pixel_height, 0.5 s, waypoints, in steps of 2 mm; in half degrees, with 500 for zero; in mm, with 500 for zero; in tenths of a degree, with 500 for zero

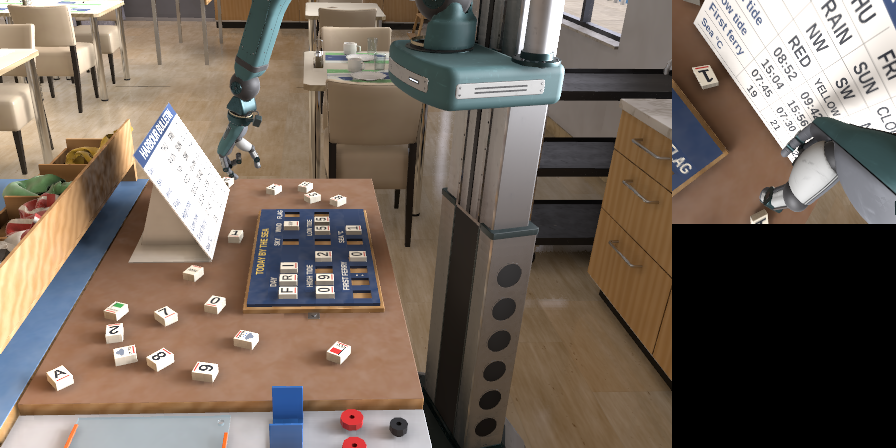R -235 629 1618, 41 88 23, -89 45 -12, 34, tips 15 13 124, 15 80 126, 7 44 74. Base. Camera 1540, 1 44 90, 100 -2 0

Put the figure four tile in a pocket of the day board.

R227163439502574546499t500500500i500500500m500500500 B500500500
